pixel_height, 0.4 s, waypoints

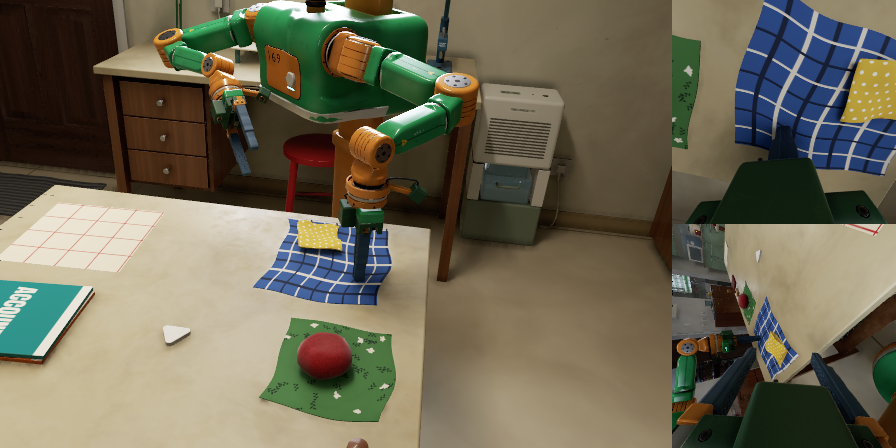R -151 476 1127, 37 57 -74, -24 82 51, 80. L 65 570 869, -2 100 1, -20 -1 98, 0. Camera 583, 2 48 88, 100 -5 0

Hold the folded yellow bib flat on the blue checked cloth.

R248156107 L361275012500500500500
